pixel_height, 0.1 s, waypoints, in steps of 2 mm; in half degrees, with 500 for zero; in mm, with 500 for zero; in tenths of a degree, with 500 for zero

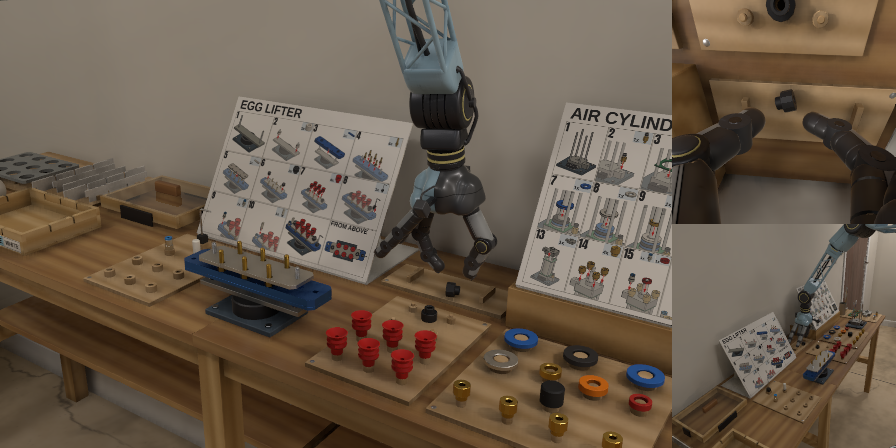R 193 531 1178, 11 99 4, -80 7 60, 36, tips 0 -31 176, 30 125 157, 0 29 178, -30 125 157. Base. Camera 1381, 0 36 93, 100 1 0

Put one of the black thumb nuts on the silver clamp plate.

R451262425504522492501t500501500i500500500m500499500r500500500 B500500500
